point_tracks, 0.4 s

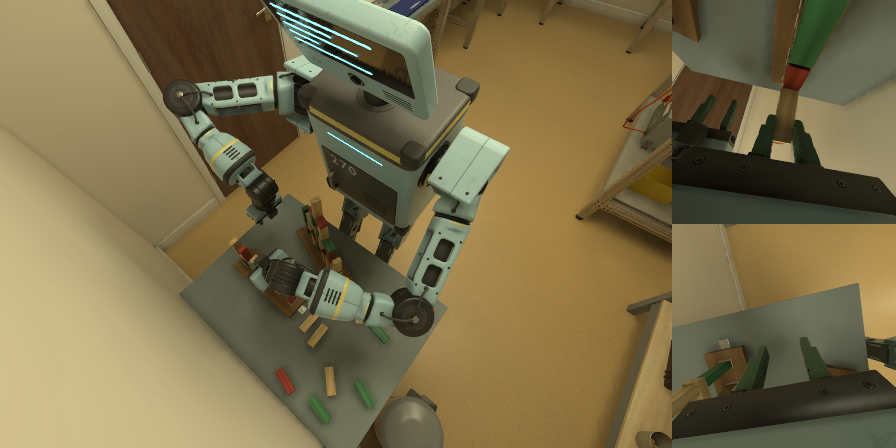R -243 -25 1057, -16 34 93, 64 -68 36, 44. L -233 116 910, -55 -7 83, -64 68 -36, 24. Base. Camera 1009, -3 -50 -87
0: (263.0, 201.5, 0.946)
1: (258.2, 221.9, 1.046)
2: (271.5, 209.6, 1.069)
10: (272.1, 269.7, 0.810)
11: (251.5, 267.2, 0.902)
12: (262.3, 256.5, 0.918)
base: (0.000, 0.000, 0.000)

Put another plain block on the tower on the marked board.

0: (263.0, 201.5, 0.946)
1: (258.3, 221.9, 1.045)
2: (271.5, 209.6, 1.069)
10: (272.8, 270.6, 0.813)
11: (249.4, 270.2, 0.901)
12: (265.1, 254.7, 0.924)
